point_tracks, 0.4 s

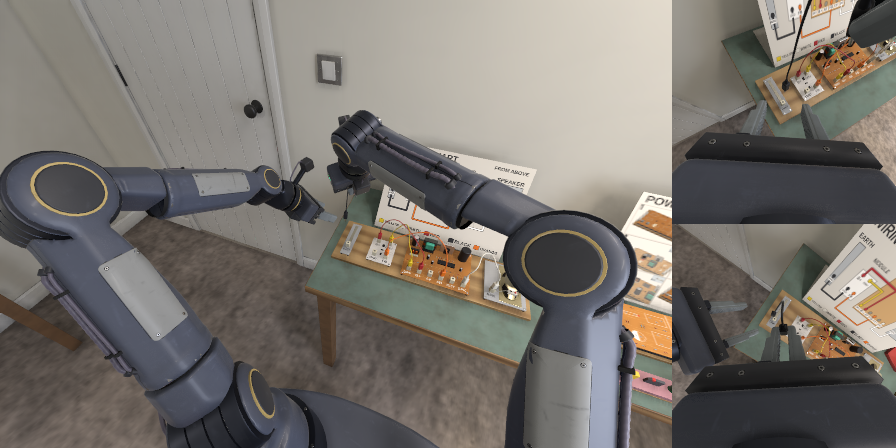R 44 -86 669, 4 23 97, 94 -33 4, 11. L -27 -34 751, 58 21 79, 56 60 -57, 50. Base. Camera 735, 0 -69 -72
0: (354.9, 165.5, 0.552)
1: (347.3, 189.3, 0.668)
2: (359.4, 185.1, 0.669)
10: (293.8, 198.4, 0.656)
11: (332.0, 218.2, 0.731)
12: (318.1, 203.5, 0.771)
base: (0.000, 0.000, 0.000)

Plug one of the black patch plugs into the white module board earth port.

0: (354.9, 165.5, 0.552)
1: (349.5, 188.5, 0.668)
2: (357.3, 185.9, 0.669)
10: (305.1, 196.8, 0.674)
11: (339.7, 217.5, 0.750)
12: (326.5, 203.6, 0.789)
